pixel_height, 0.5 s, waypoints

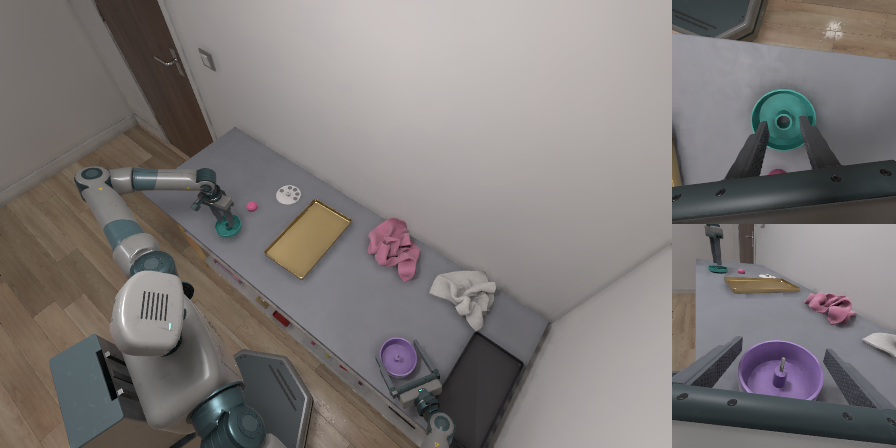R 187 1221 311, -33 31 89, 94 0 35, 128. L -482 1227 850, 0 100 0, -91 0 41, 48. Base. Camera 1283, -1 83 56, 100 1 0

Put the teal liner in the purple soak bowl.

R396354026500500500500 L227224019 B500500500
